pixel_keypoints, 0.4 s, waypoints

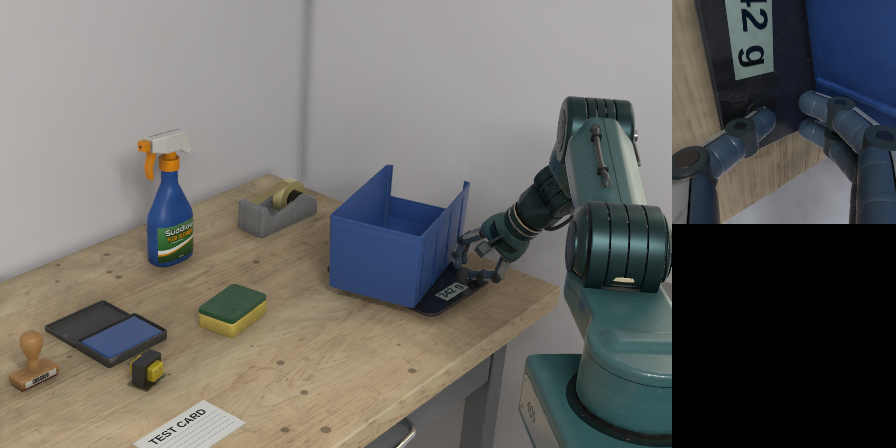R 213 71 1773, -52 54 66, -62 -77 15, 13, tips 0 -12 120, 10 15 123, -10 15 123. Camera 862, 5 -90 -44

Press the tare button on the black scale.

R679499498644581497620538500t500476502i500513500m500513500
